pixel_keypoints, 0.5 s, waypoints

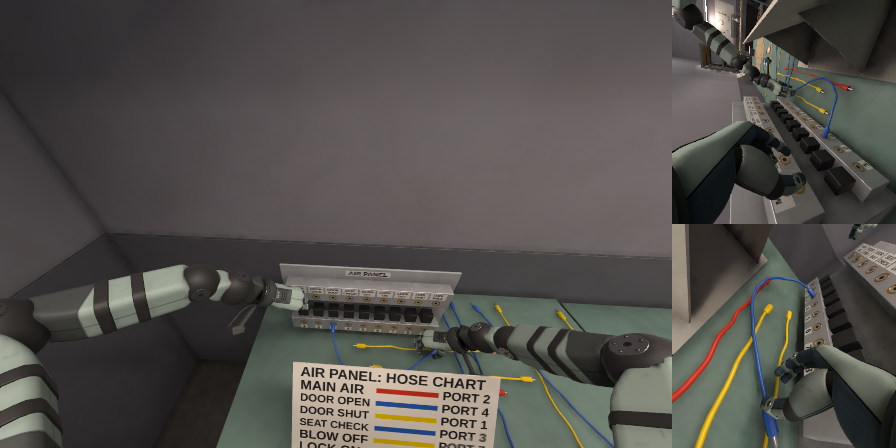R 287 405 703, 3 77 64, -90 -25 35, 30, tips 13 18 105, 20 60 106, 5 61 105, -8 34 56. L -110 225 622, 5 42 91, -99 -6 8, 16, tips 12 -19 104, 13 -60 106, 5 -36 62, -9 -34 55. Base. Camera 1595, 0 -82 -58

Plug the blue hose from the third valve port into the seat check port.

R600662489597692492584683488t500500500i500500500r500500500 L449612500455618500465620501t500499500i500500500m500500500r500500500 B500500500
